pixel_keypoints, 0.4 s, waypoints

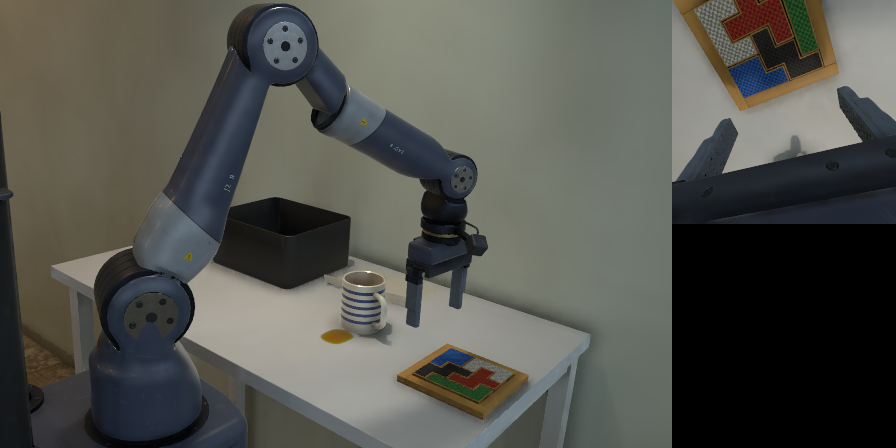R 160 138 1048, -4 96 29, -72 17 -67, 101. Base. Camera 534, 5 -96 -29

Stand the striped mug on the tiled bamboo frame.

R544461600567549589510567606 B500500500
